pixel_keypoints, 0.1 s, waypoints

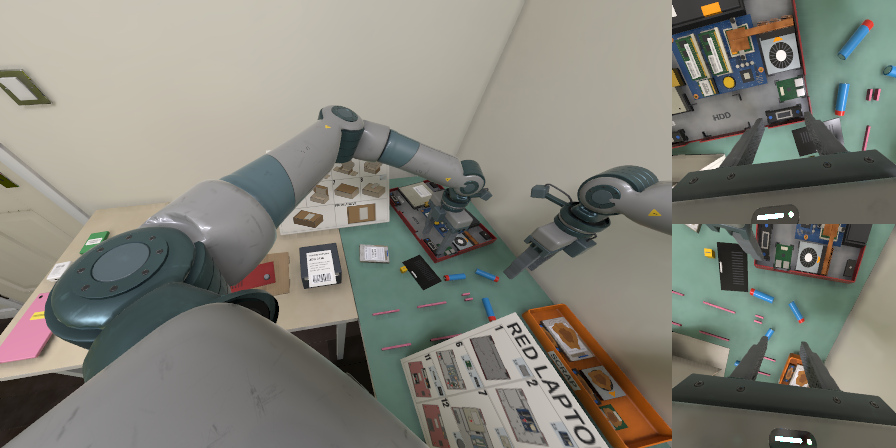R 472 114 571, 1 66 75, 94 -26 22, 60. L 328 56 755, 1 66 75, 27 72 -64, 75. Base. Head 40 49. Camera 659, 0 -66 -75

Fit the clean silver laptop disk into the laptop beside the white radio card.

R717524499671572500694558499 L597485483589547465582500504 B500500500 E499500
